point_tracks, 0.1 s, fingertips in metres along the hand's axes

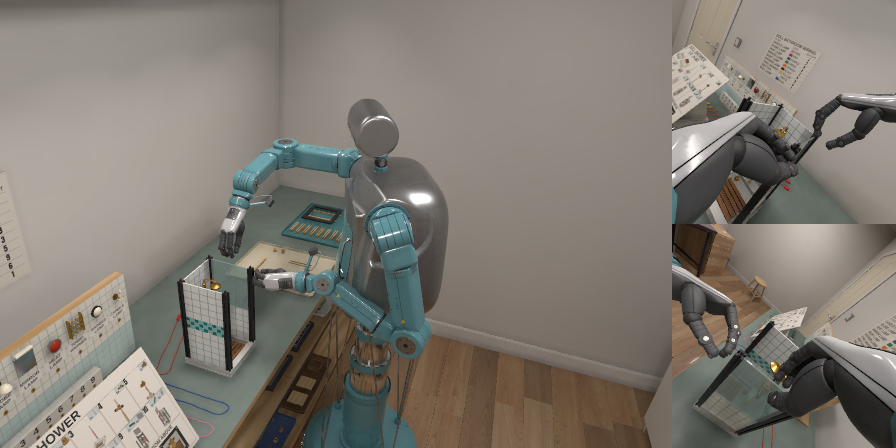R -319 86 1524, -7 92 39, -36 34 -87, 17, tips 15 31 124, 21 62 126, 4 63 125. L -229 148 1500, -60 -15 79, 79 -24 56, 4, tips 15 -37 125, 21 -56 126, 4 -56 126. Base. Camera 1125, 6 -89 -46
0: (231.8, 214.9, 1.478)
1: (235.4, 248.5, 1.540)
2: (228.9, 253.1, 1.508)
3 thumb: (0.015, 0.031, 0.124)
4 index: (0.021, 0.062, 0.126)
5 middle: (0.004, 0.063, 0.125)
10: (280.3, 281.2, 1.406)
11: (263.6, 270.5, 1.507)
12: (256.8, 272.7, 1.494)
13 thumb: (0.015, -0.037, 0.125)
14 index: (0.021, -0.056, 0.126)
15 middle: (0.004, -0.056, 0.126)
base: (0.000, 0.000, 0.000)

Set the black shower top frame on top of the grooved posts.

0: (237.3, 209.6, 1.503)
1: (240.8, 242.7, 1.566)
2: (234.3, 247.3, 1.533)
3 thumb: (0.015, 0.030, 0.124)
4 index: (0.021, 0.063, 0.125)
10: (280.3, 281.2, 1.406)
11: (263.6, 270.4, 1.507)
12: (256.8, 272.7, 1.494)
13 thumb: (0.015, -0.038, 0.125)
